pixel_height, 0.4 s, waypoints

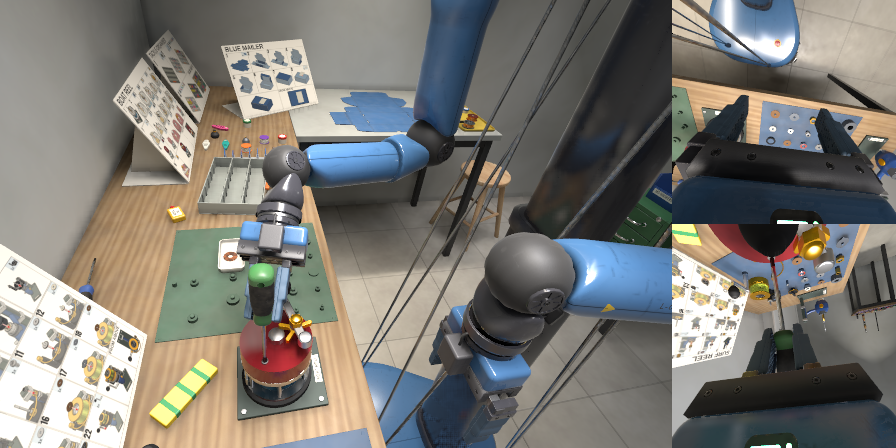R -62 414 325, -4 54 -84, 100 0 -5, 26. L 203 453 244, 0 100 0, 21 0 -98, 94. Base. Camera 645, 6 61 79, 100 -9 0

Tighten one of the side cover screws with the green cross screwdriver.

R263312229500506500474 L456392192 B500500500
